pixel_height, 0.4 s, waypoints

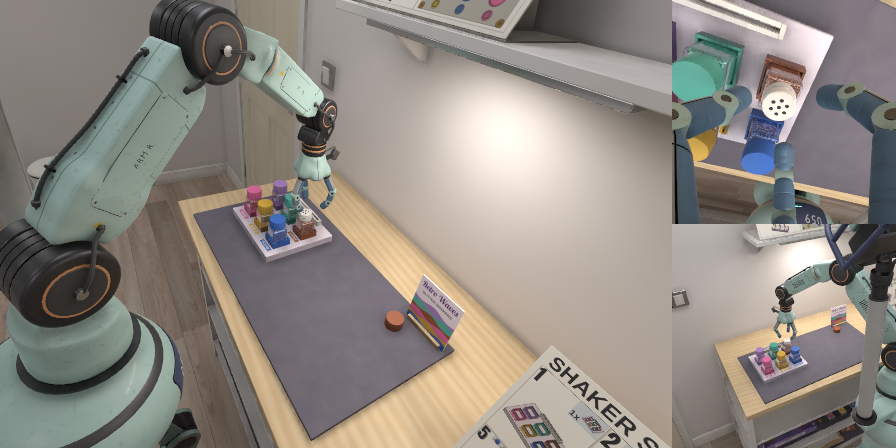R -16 544 819, -1 100 1, 36 1 -93, 58, tips 0 -37 146, 32 18 146, -32 18 146. Base. Camera 685, 6 60 80, 99 -10 0

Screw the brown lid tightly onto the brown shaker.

R332227122499436499499t500500500i500500500m499500500 B500500500
